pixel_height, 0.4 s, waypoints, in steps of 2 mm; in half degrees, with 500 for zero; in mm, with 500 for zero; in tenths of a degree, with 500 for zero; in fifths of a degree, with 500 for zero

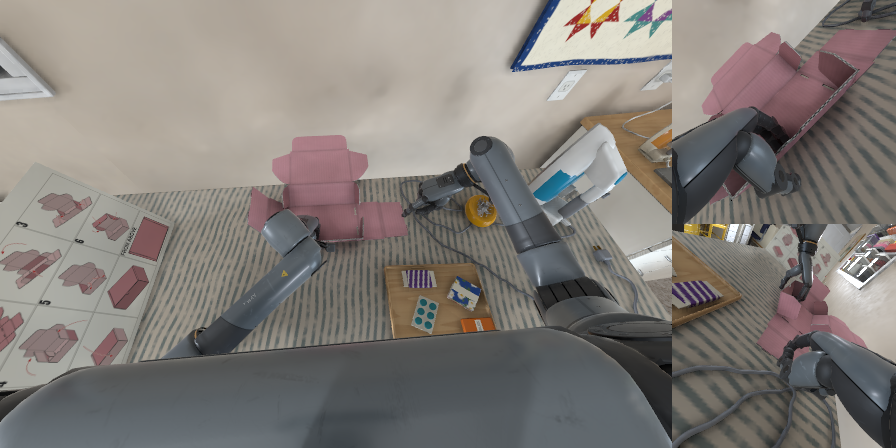R 266 614 417, -6 100 1, -100 -6 -6, 0, tips 35 77 95, 30 110 121, 6 40 65, -13 38 59. L -71 624 307, -1 99 -14, -12 -14 -98, 48, tips 17 -15 123, 26 -79 125, 6 -79 125, -15 -79 121. Base. Head -5 59. Camera 1552, 0 86 52, 100 0 0

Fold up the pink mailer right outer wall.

R429211463500500492500t501500500i500500500m500500501r500500500 L310246458496500501507t500499500i501489500m500496502r500500500 B500500500 E500499
